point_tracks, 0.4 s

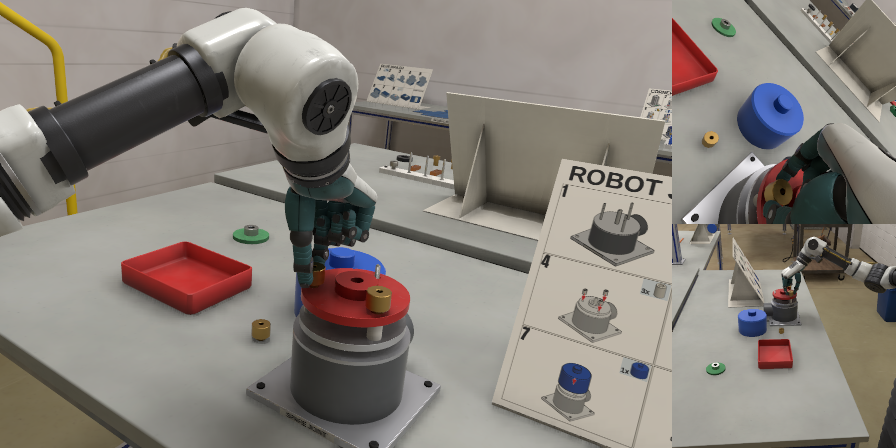R -24 47 570, -7 94 33, 32 -29 90, 9, tips 17 30 124, 16 63 125, 7 44 64, -10 41 58, -22 41 52. Base. Camera 387, 8 -94 -33
0: (319.9, 155.7, 0.530)
1: (307.6, 272.4, 0.557)
2: (317.2, 262.4, 0.583)
3: (0.017, 0.030, 0.124)
4: (0.016, 0.063, 0.125)
5: (0.007, 0.044, 0.064)
6: (-0.010, 0.041, 0.058)
7: (-0.022, 0.041, 0.052)
base: (0.000, 0.000, 0.000)

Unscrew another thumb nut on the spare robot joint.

0: (321.0, 156.7, 0.531)
1: (314.3, 271.9, 0.562)
2: (312.6, 264.0, 0.580)
3: (0.015, 0.042, 0.121)
4: (0.017, 0.049, 0.120)
5: (0.007, 0.044, 0.063)
6: (-0.010, 0.043, 0.056)
7: (-0.021, 0.041, 0.052)
